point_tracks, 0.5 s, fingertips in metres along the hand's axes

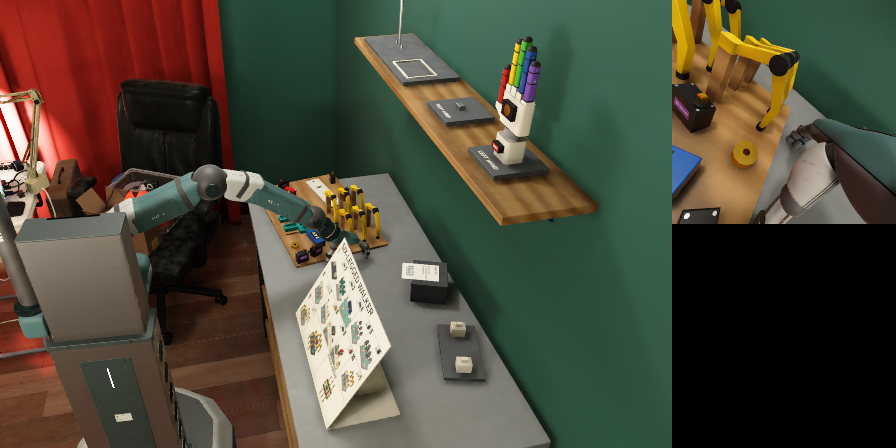R 36 112 1994, 0 77 64, 97 -16 20, 96, tips 17 -18 120, 21 112 121, 4 113 122. Base. Camera 1258, 0 -81 -58
0: (346.1, 229.0, 1.917)
1: (329.0, 258.9, 1.982)
2: (361.9, 253.0, 2.006)
3 thumb: (0.017, -0.018, 0.120)
4 index: (0.021, 0.112, 0.121)
5 middle: (0.004, 0.113, 0.122)
base: (0.000, 0.000, 0.000)

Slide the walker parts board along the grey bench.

0: (341.2, 223.5, 1.941)
1: (323.8, 252.0, 2.010)
2: (356.3, 246.7, 2.033)
3 thumb: (0.024, -0.019, 0.120)
4 index: (0.021, 0.111, 0.121)
5 middle: (0.004, 0.111, 0.122)
base: (0.000, 0.000, -0.001)
